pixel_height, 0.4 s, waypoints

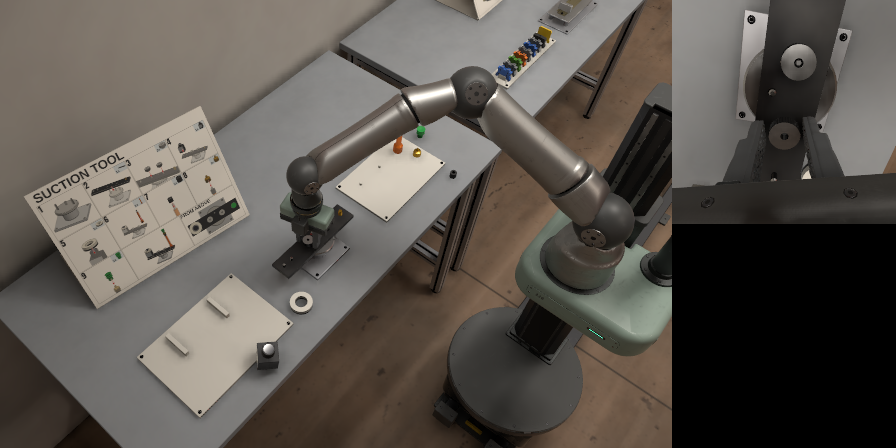R -49 1164 806, 0 100 0, 90 0 -43, 31. Base. Camera 1249, 1 81 59, 100 -1 0

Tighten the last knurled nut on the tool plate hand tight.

R307238085500398500500 B500500500
